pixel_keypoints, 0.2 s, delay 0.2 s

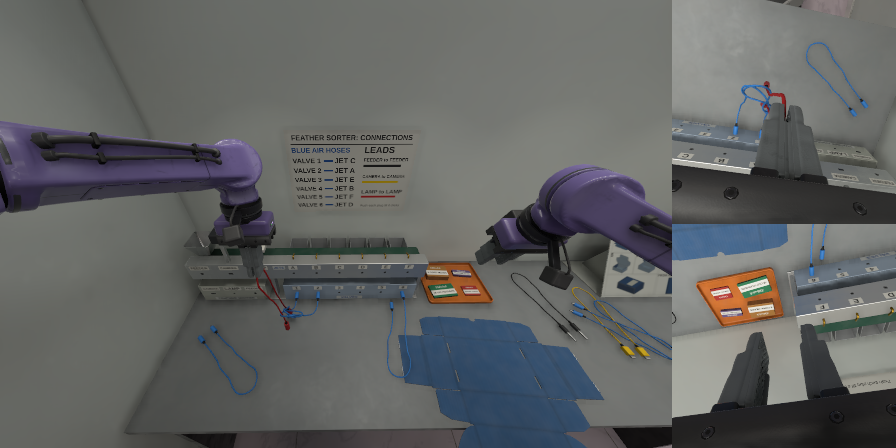R 333 70 480, -1 50 87, -100 1 -1, 30. L -168 93 466, 0 88 47, -100 0 -1, 3. Base. Head 0 38. Camera 786, 0 -79 -62

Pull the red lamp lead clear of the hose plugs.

R697506498 L408488498415565499423565499 B500500500 E500500
